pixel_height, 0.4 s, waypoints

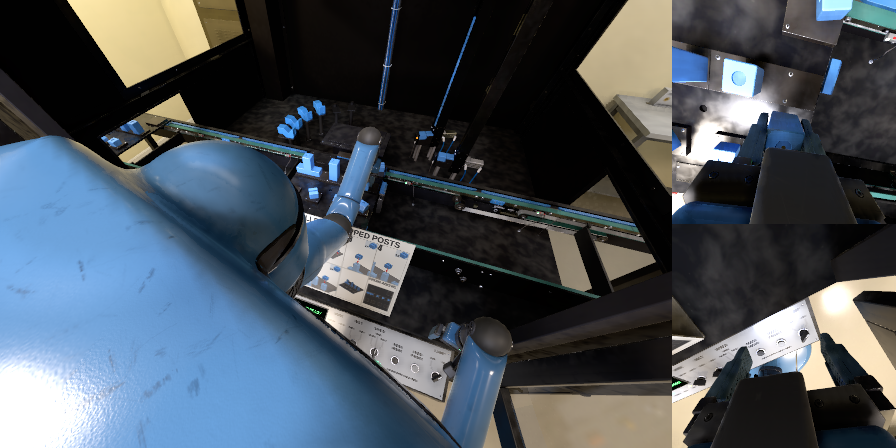R 334 741 112, 5 100 7, 81 0 -58, 94. L 119 624 689, 6 98 20, 95 0 -30, 42. Base. Head 51 53. Camera 854, 0 80 60, 100 0 0

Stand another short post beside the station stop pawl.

R448344113 L372178208496503501490 B500500500
